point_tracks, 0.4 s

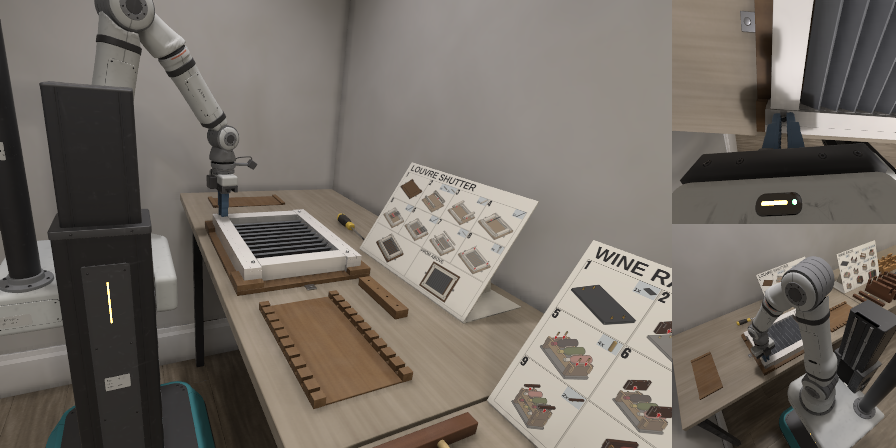R -341 -37 1186, -9 94 32, 58 31 -75, 7. Base. Camera 445, 9 -94 -32
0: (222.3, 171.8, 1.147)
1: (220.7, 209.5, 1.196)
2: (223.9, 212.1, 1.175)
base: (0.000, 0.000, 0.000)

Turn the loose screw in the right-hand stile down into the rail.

0: (222.3, 171.8, 1.147)
1: (224.1, 210.0, 1.195)
2: (220.4, 211.7, 1.177)
